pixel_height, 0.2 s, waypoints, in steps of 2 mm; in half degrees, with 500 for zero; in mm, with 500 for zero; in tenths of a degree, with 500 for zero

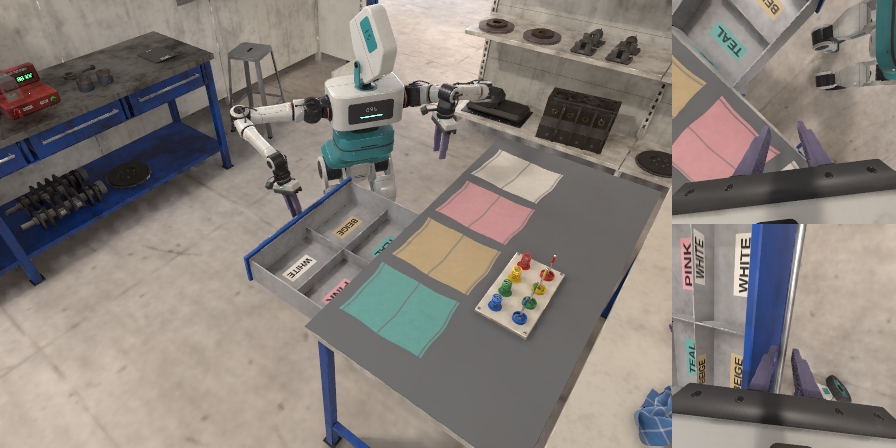R -191 1292 1468, 27 94 -21, -72 34 60, 28. L 395 1063 1584, 0 100 0, -25 0 97, 48. Base. Camera 2052, -2 67 74, 100 2 0

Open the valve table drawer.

R297215380499500501501 L439151495 B500500500
